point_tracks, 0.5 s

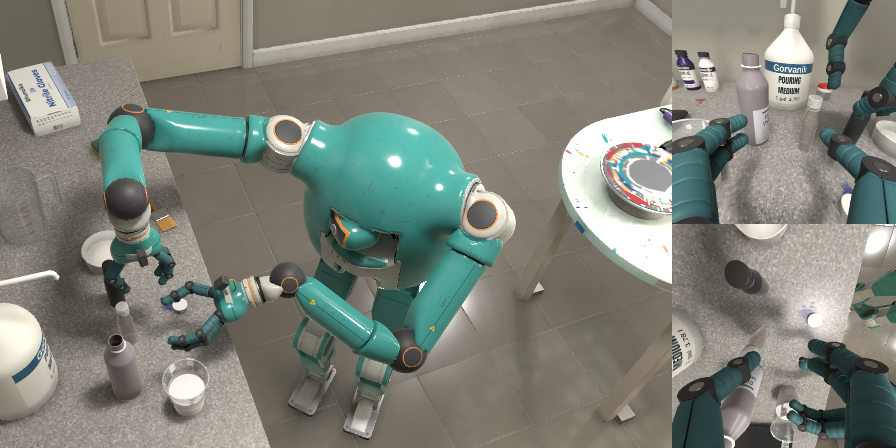R -374 110 1308, -10 65 75, 86 -32 39, 52, tips 0 -35 145, 12 34 146, -12 34 146. L -315 187 1307, -94 33 -10, -32 -74 59, 79, tips 0 49 146, 12 -48 147, -12 -48 147. Camera 1246, 10 -66 -75
0: (134.0, 240.8, 1.218)
1: (123.7, 286.5, 1.294)
2: (159.7, 273.4, 1.322)
3: (0.000, -0.035, 0.145)
4: (0.012, 0.034, 0.146)
5: (-0.012, 0.034, 0.146)
10: (231.4, 298.4, 1.320)
11: (167.7, 298.7, 1.336)
12: (177.0, 341.2, 1.278)
13: (0.000, 0.049, 0.146)
14: (0.012, -0.048, 0.147)
15: (-0.012, -0.048, 0.147)

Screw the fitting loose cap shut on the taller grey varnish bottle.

0: (156.5, 241.3, 1.260)
1: (156.8, 293.6, 1.327)
2: (167.6, 264.9, 1.374)
3: (0.000, -0.034, 0.145)
10: (235.8, 296.8, 1.252)
11: (169.5, 304.3, 1.271)
12: (184.1, 348.3, 1.215)
